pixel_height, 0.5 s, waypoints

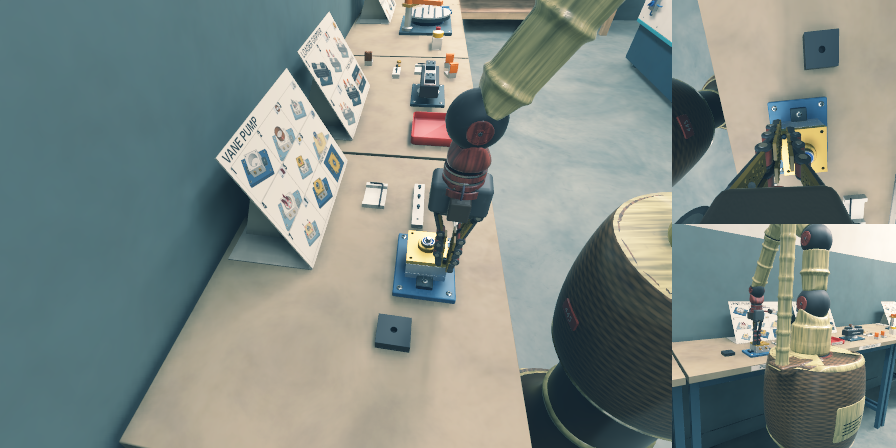R 181 530 487, 0 100 0, -97 0 25, 7. Camera 613, -3 67 74, 100 4 0

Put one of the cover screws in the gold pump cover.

R441255082500584500493
